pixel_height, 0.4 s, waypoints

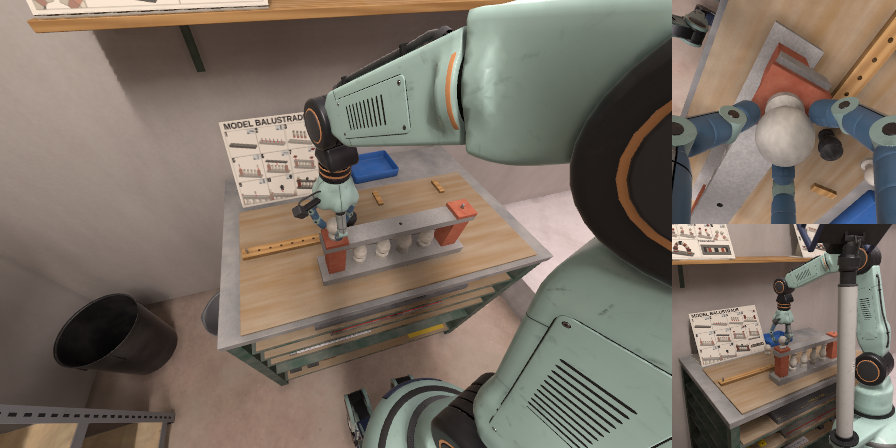R -2 421 348, 0 100 0, -26 0 96, 41, tips 0 -28 147, 25 14 147, -25 14 147. Base. Head -14 50. Camera 646, 0 77 64, 100 0 0

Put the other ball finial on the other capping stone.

R334225225500500500523t500486500i509506500m491506500 B500500500 E500500
